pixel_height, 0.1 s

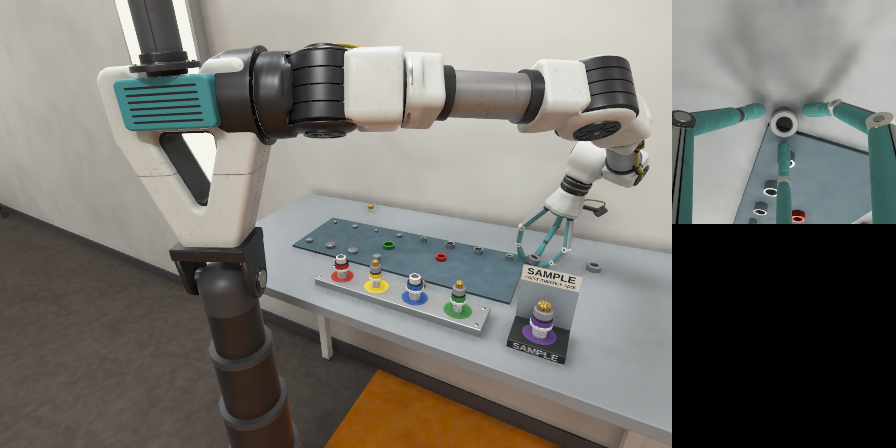R 485 542 869, -23 96 14, -70 -6 -72, 46, tips 0 -30 199, 26 15 199, -26 15 199. Base. Camera 561, -3 42 91, 100 8 0

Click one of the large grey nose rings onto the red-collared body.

R533256018500500500488t500507500i493496500m507496500
